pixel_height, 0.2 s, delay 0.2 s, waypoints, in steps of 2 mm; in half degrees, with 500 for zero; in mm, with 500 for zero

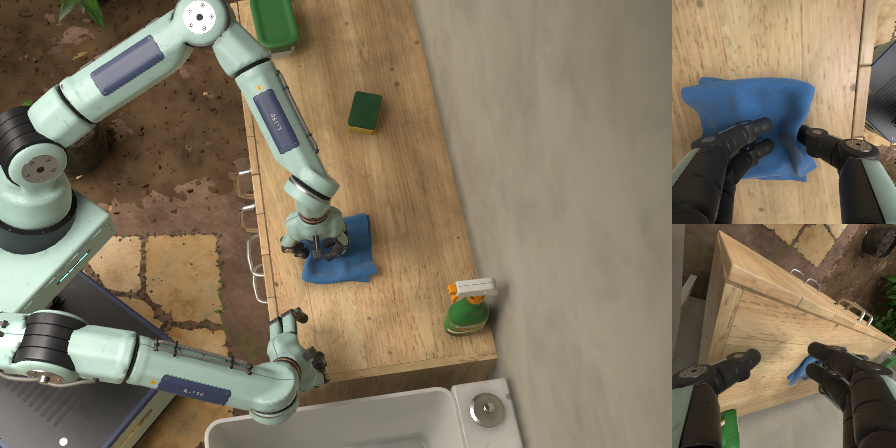R -41 1627 546, 19 78 59, -54 -42 73, 60, tips 0 -42 176, 15 40 178, -15 40 178. L -24 1664 760, 2 100 0, -99 2 -16, 28, tips 0 26 177, 15 -24 178, -15 -24 178. Camera 2509, 1 90 44, 100 -1 0

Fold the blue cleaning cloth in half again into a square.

R306340441499501500501t500500500i500500500m500500500 L314248427500500500502t500499500i500498501m500498501
